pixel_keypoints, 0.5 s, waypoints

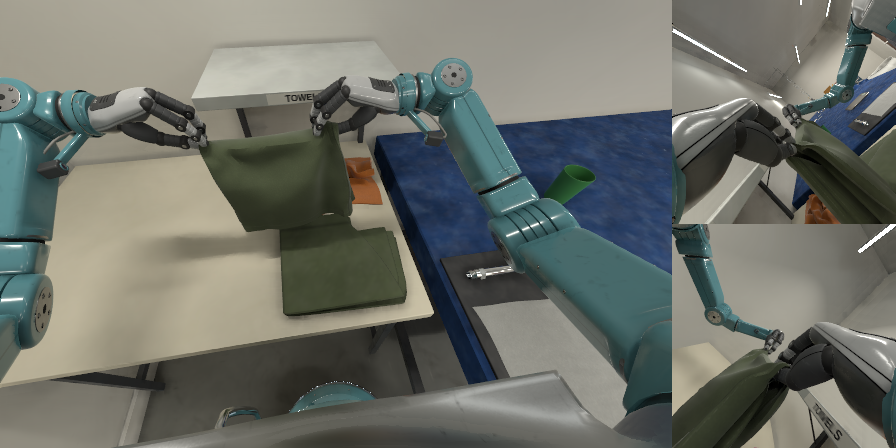R -24 -168 431, -75 44 50, -65 -32 -69, 0, tips 16 42 123, 21 56 125, 5 56 125. L -236 -143 411, 70 28 65, -70 46 55, 0, tips 17 -41 123, 22 -54 125, 4 -49 123. Base. Head -8 52. Camera 556, 0 -61 -79

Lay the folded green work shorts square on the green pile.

R541286499491365503481354494t504534480i498474487m500487493 L269309498359380498364369498t504465480i498524487m501508495 B496465500
